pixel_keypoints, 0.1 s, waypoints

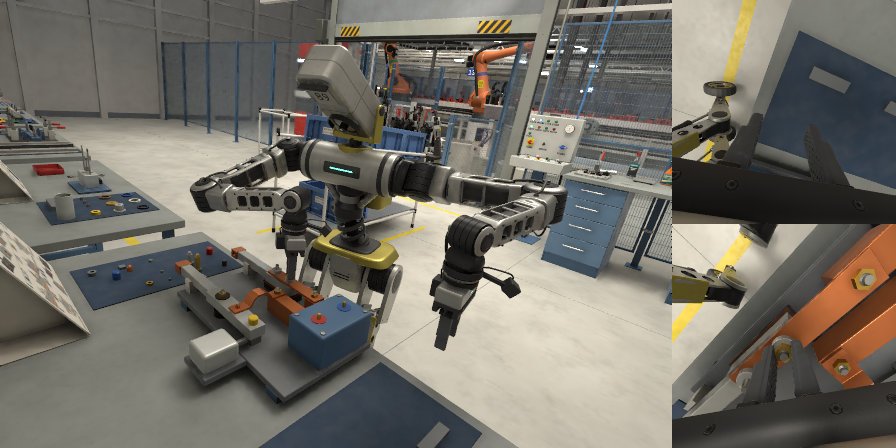R -123 133 1003, -10 93 34, 24 36 -90, 16. L 212 215 710, -10 93 34, -58 23 -79, 45. Base. Camera 588, 10 -93 -34

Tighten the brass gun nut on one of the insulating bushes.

R457510499453568496455575503 L622583500602677500614654500 B500500500
